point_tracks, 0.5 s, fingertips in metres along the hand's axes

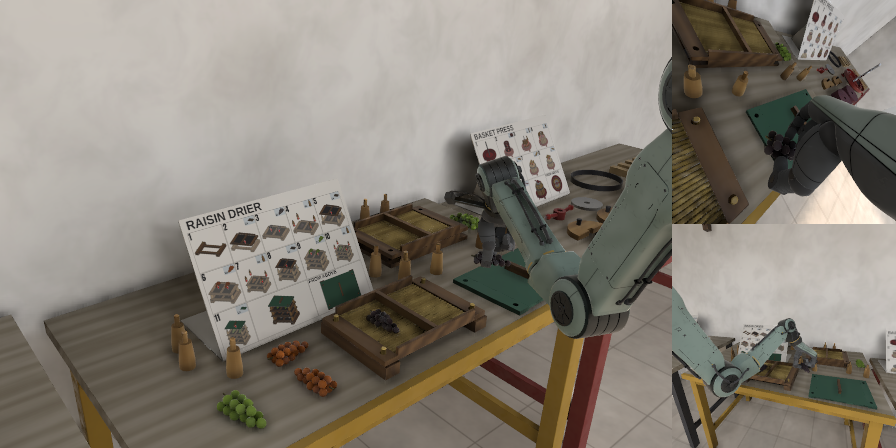R 354 91 1431, -1 96 28, 39 -26 88, 20, tips 22 28 129, 23 82 130, 8 52 82, -13 50 73. Base. Camera 782, 1 -91 -41
0: (492.9, 212.2, 1.397)
1: (487.2, 265.1, 1.414)
2: (490.1, 259.8, 1.449)
3 thumb: (0.022, 0.028, 0.129)
4 index: (0.023, 0.082, 0.130)
5 middle: (0.008, 0.052, 0.082)
6 ring: (-0.013, 0.050, 0.073)
base: (0.000, 0.000, 0.000)

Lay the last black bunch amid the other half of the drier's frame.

0: (484.8, 215.0, 1.391)
1: (478.1, 267.9, 1.408)
2: (482.6, 263.0, 1.440)
3 thumb: (0.022, 0.030, 0.128)
4 index: (0.023, 0.079, 0.129)
5 middle: (0.008, 0.052, 0.081)
